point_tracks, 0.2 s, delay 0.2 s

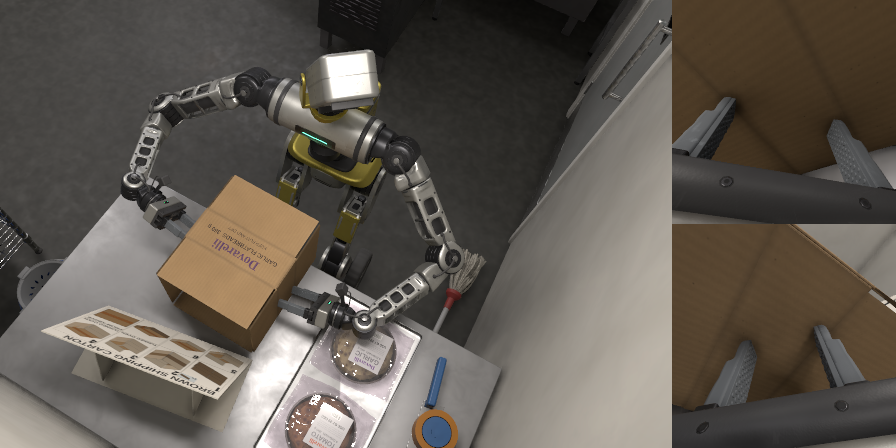R -372 27 1518, 79 61 -10, -30 23 -93, 56. L -121 192 1529, -93 -31 21, 29 -24 93, 88. Base. Camera 1562, 7 -43 -90
0: (157.4, 205.4, 1.531)
1: (199.7, 229.9, 1.554)
2: (184.3, 237.0, 1.483)
10: (331.2, 311.9, 1.504)
11: (296.2, 289.2, 1.579)
12: (281.1, 303.7, 1.479)
base: (0.000, 0.000, 0.000)

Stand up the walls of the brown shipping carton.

0: (159.6, 206.7, 1.531)
1: (205.2, 229.6, 1.572)
2: (183.2, 240.3, 1.469)
10: (328.9, 310.6, 1.505)
11: (294.1, 287.8, 1.581)
12: (278.8, 302.3, 1.481)
